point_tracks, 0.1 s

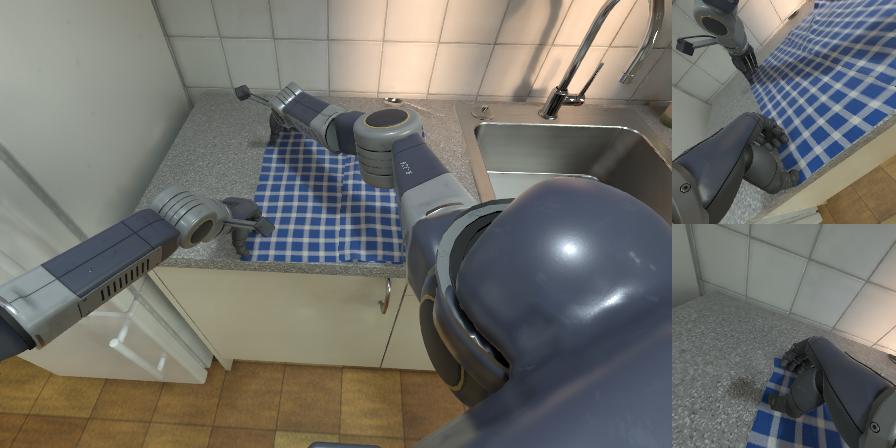R -163 -243 920, -34 47 81, 12 -84 53, 45, tips 16 18 124, 21 77 126, 4 77 125, -13 78 121, -28 80 109. L -175 33 697, 0 62 78, -16 77 -61, 44, tips 15 -17 124, 21 -76 125, 4 -76 125, -13 -77 122, -28 -78 109. Camera 575, 0 -63 -77
0: (284.3, 98.3, 0.822)
1: (271.8, 141.0, 0.903)
2: (277.0, 124.3, 0.937)
3: (0.016, 0.018, 0.124)
4: (0.021, 0.077, 0.126)
5: (0.004, 0.077, 0.125)
6: (-0.013, 0.078, 0.121)
7: (-0.028, 0.080, 0.109)
10: (235.3, 199.2, 0.603)
11: (243.9, 252.0, 0.678)
12: (253.7, 226.8, 0.717)
13: (0.015, -0.017, 0.124)
14: (0.021, -0.076, 0.125)
15: (0.004, -0.076, 0.125)
16: (-0.013, -0.077, 0.122)
17: (-0.028, -0.078, 0.109)

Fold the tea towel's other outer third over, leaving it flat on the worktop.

0: (284.2, 99.5, 0.825)
1: (271.9, 142.1, 0.906)
2: (277.1, 125.3, 0.940)
3: (0.015, 0.019, 0.124)
4: (0.021, 0.074, 0.126)
5: (0.004, 0.075, 0.125)
6: (-0.013, 0.076, 0.121)
7: (-0.027, 0.077, 0.109)
10: (235.6, 200.5, 0.606)
11: (244.2, 252.7, 0.681)
12: (253.8, 228.1, 0.719)
13: (0.015, -0.019, 0.124)
14: (0.021, -0.074, 0.125)
15: (0.004, -0.074, 0.125)
16: (-0.013, -0.075, 0.122)
17: (-0.028, -0.077, 0.109)
